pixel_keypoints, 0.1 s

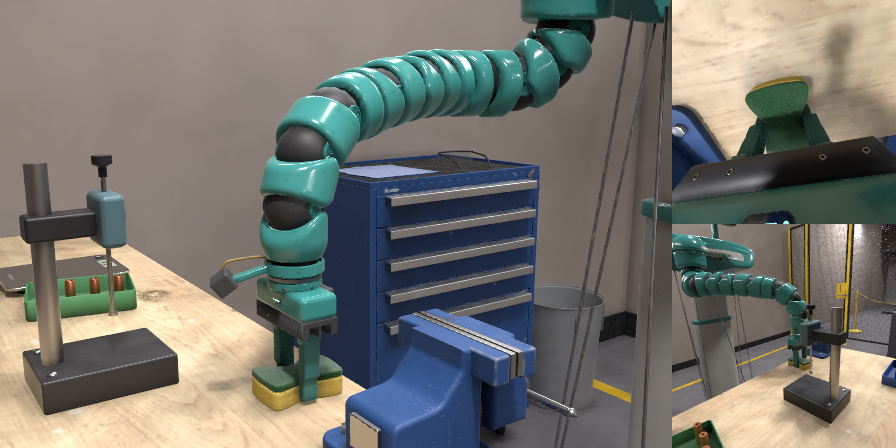R -47 189 861, 1 98 20, -54 -16 82, 44. Camera 371, -1 -98 -20

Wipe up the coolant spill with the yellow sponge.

R451597486466756488441730484
